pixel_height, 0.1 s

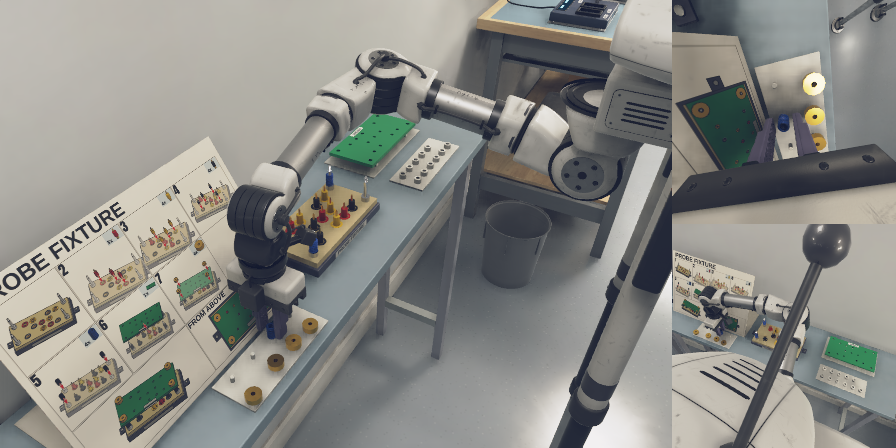R -110 684 620, 0 100 0, 86 0 -51, 25. Base. Camera 710, -1 61 79, 100 1 0

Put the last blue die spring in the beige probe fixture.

R270325026500500500475 B500500500
